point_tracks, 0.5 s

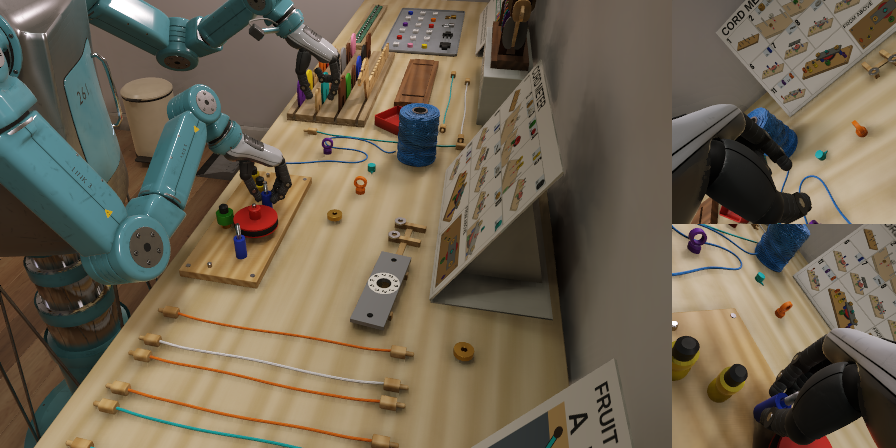R -134 -56 1078, 1 80 59, 98 -12 14, 12, tips 16 33 124, 21 59 124, 4 60 125. L -33 -272 1165, 1 81 59, -99 -6 11, 17, tips 15 -25 124, 15 -69 126, 7 -44 74. Base. Camera 643, -1 -81 -59
0: (259.2, 137.8, 1.006)
1: (256.9, 194.6, 1.075)
2: (273.4, 192.7, 1.080)
3: (0.016, 0.033, 0.124)
4: (0.021, 0.059, 0.124)
5: (0.004, 0.060, 0.125)
10: (317.4, 34.2, 1.094)
11: (310.4, 92.0, 1.167)
12: (327.9, 92.7, 1.163)
13: (0.015, -0.025, 0.124)
14: (0.015, -0.069, 0.126)
15: (0.007, -0.044, 0.074)
base: (0.000, 0.000, 0.000)

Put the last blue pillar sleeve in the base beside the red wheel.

0: (259.4, 139.3, 1.008)
1: (260.1, 195.5, 1.078)
2: (270.5, 194.3, 1.081)
3: (0.015, 0.040, 0.122)
4: (0.021, 0.057, 0.124)
5: (0.004, 0.056, 0.123)
10: (317.4, 34.2, 1.094)
11: (310.5, 92.0, 1.167)
12: (327.8, 92.7, 1.163)
13: (0.016, -0.025, 0.124)
